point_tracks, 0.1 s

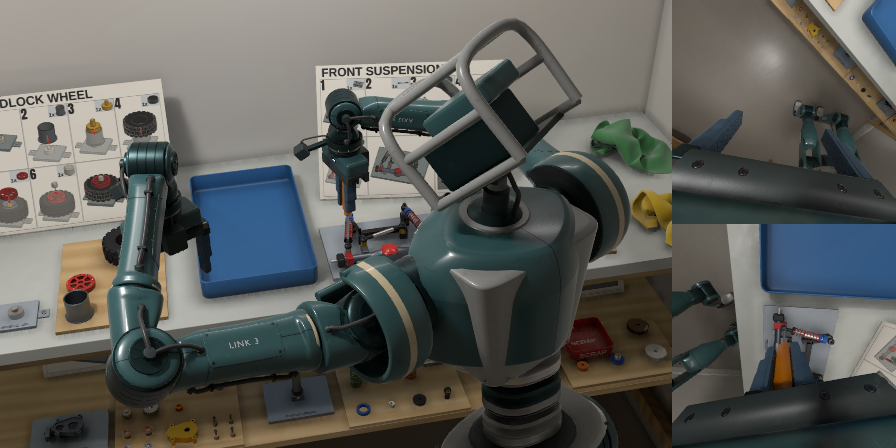R 21 -43 1881, 4 81 58, -45 -51 74, 20. L -252 85 1458, 4 81 58, 79 -38 49, 110. Base. Camera 1213, -3 -81 -58
0: (343.7, 149.1, 1.811)
1: (350.2, 206.3, 1.866)
2: (341.0, 196.4, 1.895)
10: (159.1, 214.3, 1.388)
11: (206.6, 261.5, 1.489)
12: (132.5, 296.3, 1.426)
base: (0.000, 0.000, 0.000)

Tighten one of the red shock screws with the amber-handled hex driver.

0: (343.8, 146.8, 1.808)
1: (350.4, 203.3, 1.866)
2: (341.0, 195.0, 1.890)
10: (159.3, 214.1, 1.388)
11: (206.7, 261.4, 1.489)
12: (132.6, 296.2, 1.426)
